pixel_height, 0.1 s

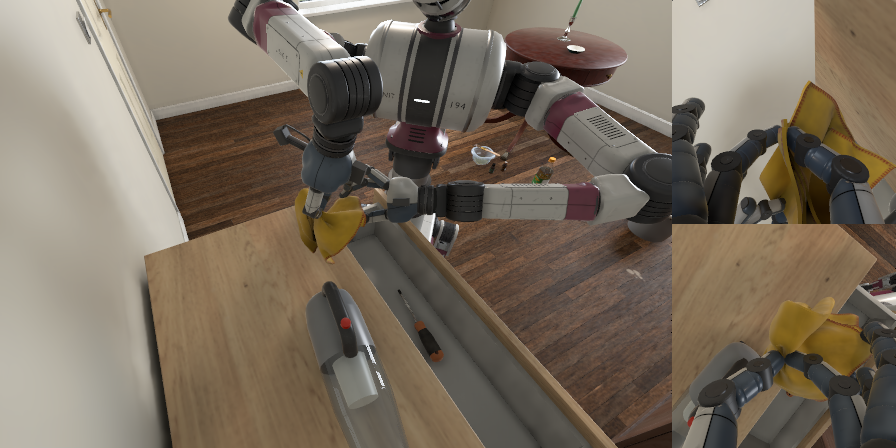R -29 416 436, -17 98 14, 41 -6 91, 0, tips 0 -9 145, 23 78 145, 0 8 147, -23 77 145. L 25 489 537, -96 17 21, 1 80 -60, 0, tips 0 9 145, 23 -77 145, 0 -7 148, -23 -78 145. Camera 826, 0 73 69, 100 0 0

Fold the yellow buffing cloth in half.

R319209390503496495500t500527483i500500500m500459469r500500500 L346192333514497497500t500472482i500499500m500543467r500500500
